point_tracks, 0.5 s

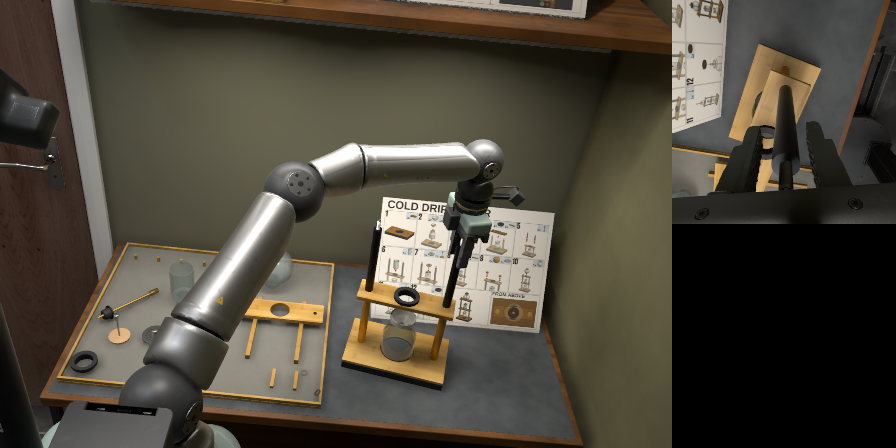R 248 64 1319, -8 80 59, 21 59 -78, 34. Base. Camera 1910, 8 -81 -59
0: (469.6, 206.0, 1.248)
1: (452.7, 246.2, 1.340)
2: (462.3, 263.1, 1.298)
base: (0.000, 0.000, 0.000)

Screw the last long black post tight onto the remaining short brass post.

0: (469.6, 205.8, 1.247)
1: (444.5, 250.8, 1.324)
2: (471.0, 258.1, 1.312)
